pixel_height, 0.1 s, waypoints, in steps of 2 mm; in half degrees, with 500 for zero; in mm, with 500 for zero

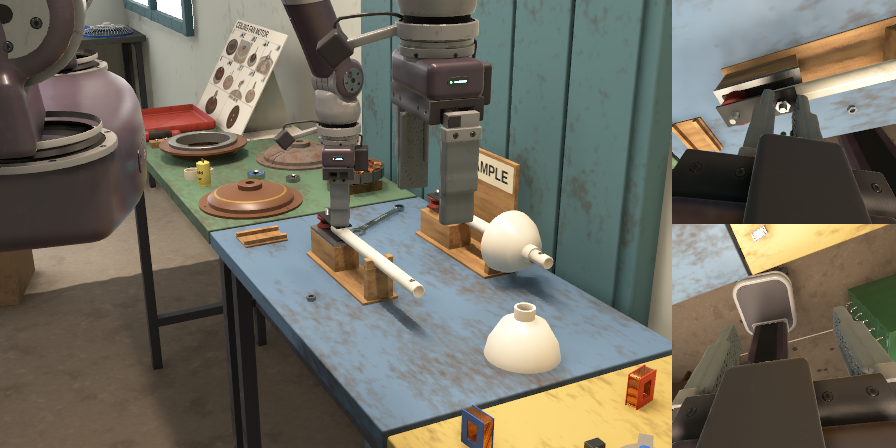R 83 235 712, 0 100 0, 27 0 -96, 94. L -3 456 1266, 0 100 -2, -5 -2 -100, 21. Camera 1368, -1 35 94, 100 2 0

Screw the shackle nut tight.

R432190567500500500500 L339215456500501500479
